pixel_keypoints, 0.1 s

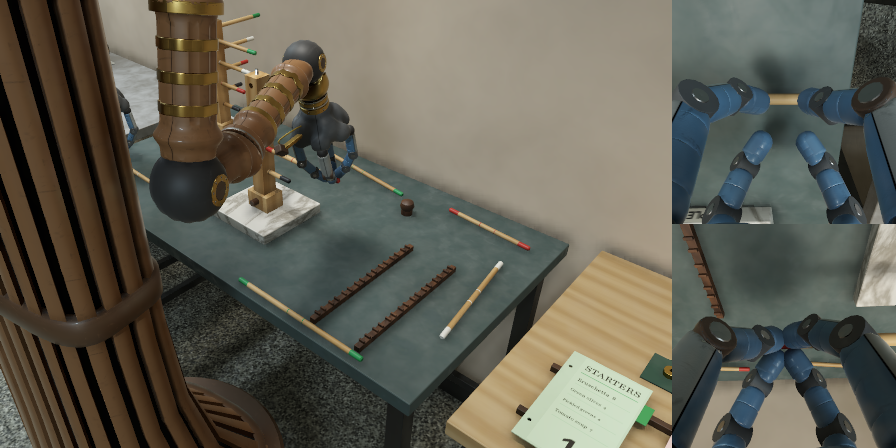R -10 -111 1376, 18 69 70, -3 -71 71, 7, tips 0 -13 176, 14 -3 177, -2 14 177, -14 3 177. L -648 -230 1818, 0 83 56, -100 1 -2, 40, tips 0 30 179, 30 0 179, 0 -30 179, -30 0 179. Camera 1657, 1 -83 -56

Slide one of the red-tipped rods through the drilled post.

R482358501493427503492418499t500506497i490502494m502490494r511497494 L270324500t500500500i500500500m500499500r500500500
